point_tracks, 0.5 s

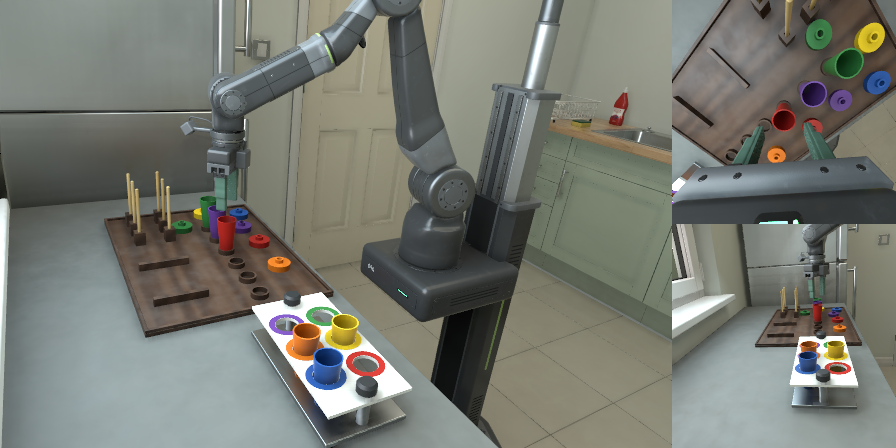R -234 -53 1072, -9 92 39, 15 -37 92, 56. Base. Camera 523, 9 -92 -39
0: (226.7, 143.9, 1.026)
1: (219.9, 204.5, 1.037)
2: (232.1, 193.0, 1.107)
base: (0.000, 0.000, 0.000)

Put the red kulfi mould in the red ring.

0: (227.2, 146.7, 1.028)
1: (220.2, 207.1, 1.040)
2: (232.4, 195.3, 1.110)
